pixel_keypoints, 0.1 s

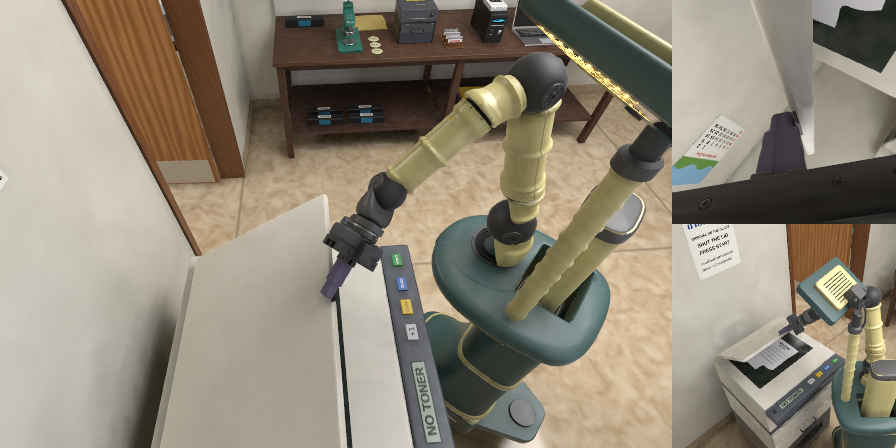R -14 127 719, -51 86 -6, 67 44 60, 0. Camera 1867, -1 -63 -78

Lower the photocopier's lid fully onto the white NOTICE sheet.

R533536545502612559509616556
